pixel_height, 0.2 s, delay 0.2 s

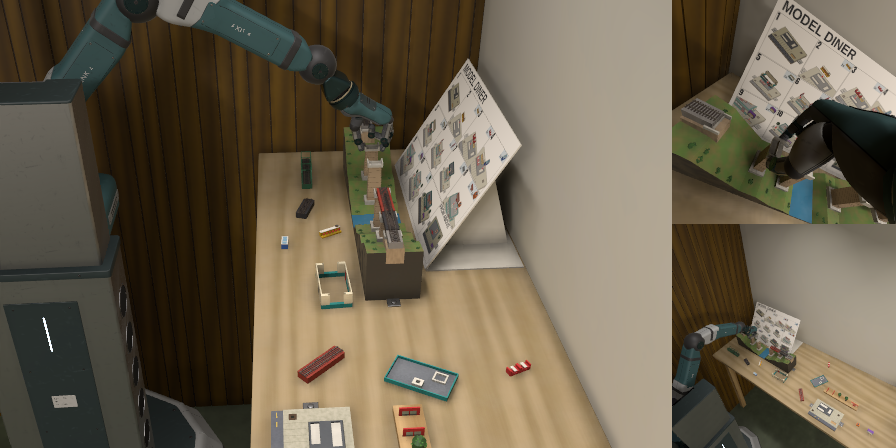R 83 744 1479, 1 98 20, 100 0 -6, 17, tips 16 24 124, 16 66 125, 7 45 63. Base. Camera 867, 0 54 84, 100 -1 0

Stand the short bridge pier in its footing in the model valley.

R371148116500500500485t501510498i500491498m500500500 B500500500
